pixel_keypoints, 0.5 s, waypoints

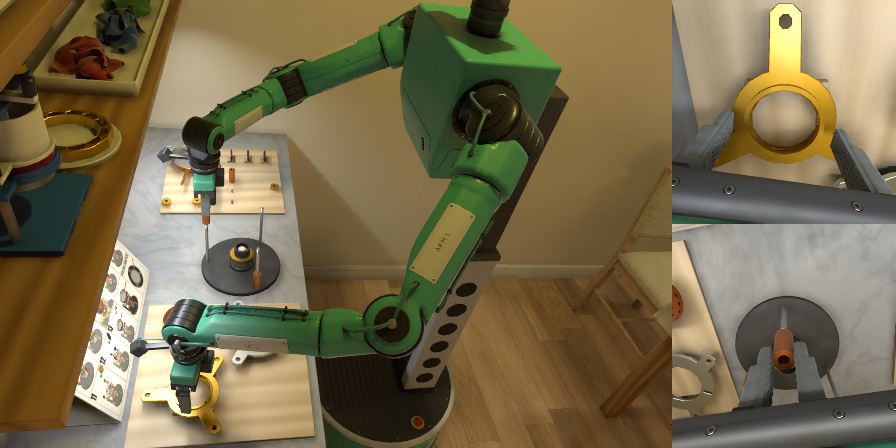R -325 -41 1223, -15 75 65, -16 -66 73, 19. L -300 336 1018, -15 75 65, 2 -65 76, 92. Base. Camera 1015, 14 -75 -65

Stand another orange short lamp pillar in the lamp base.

R369419505370484507370472502 L354689500363704500349776500 B500500500
